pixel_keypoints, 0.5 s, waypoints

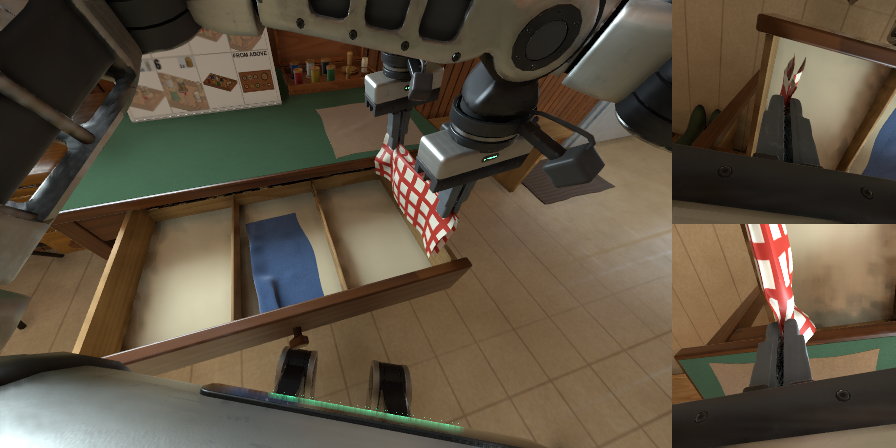R 118 -163 439, 12 59 80, -95 29 -8, 3. L 166 -25 332, 12 58 80, -95 29 -6, 3. Base. Head 8 52. Camera 1102, 0 -62 -79

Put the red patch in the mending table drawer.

R552345654558417621551421626 L609446721590519665605511659 B500500500 E499500
